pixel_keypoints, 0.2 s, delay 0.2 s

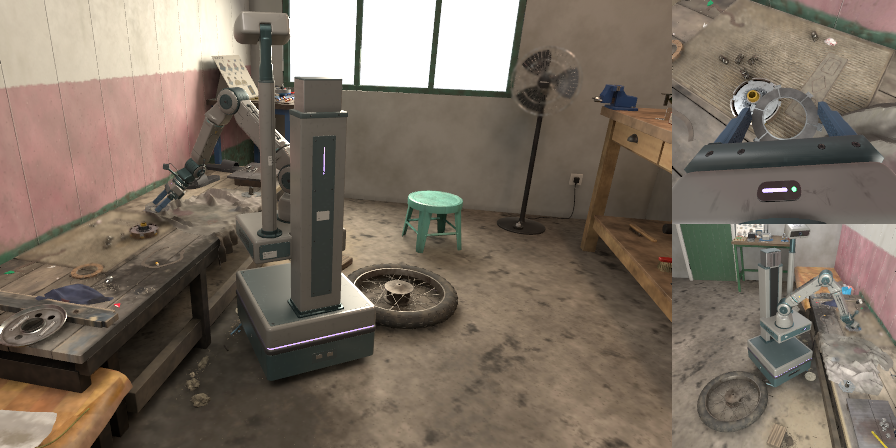R -746 -78 1980, -70 71 -6, -41 -33 85, 96. Base. Camera 750, 3 -94 -35

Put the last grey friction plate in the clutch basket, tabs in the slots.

R331454475314493473308482466 B500500500
